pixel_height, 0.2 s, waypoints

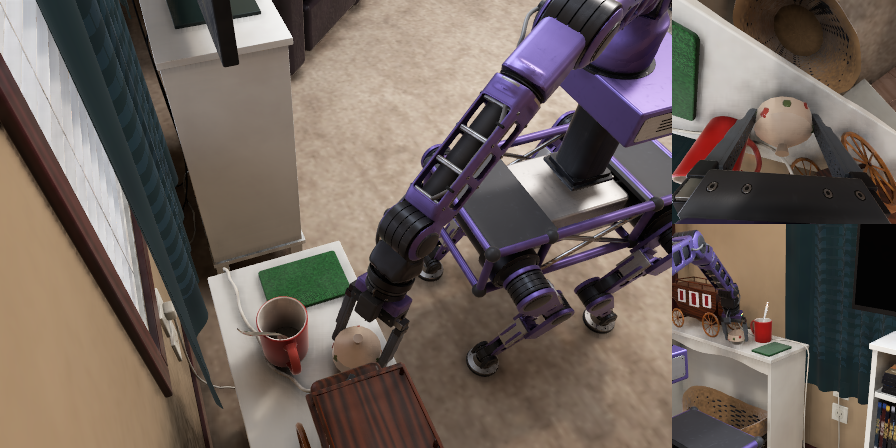R 40 799 405, -26 93 -27, 72 0 -69, 79. Camera 825, 0 76 64, 100 0 0

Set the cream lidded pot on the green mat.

R358346039500500500490
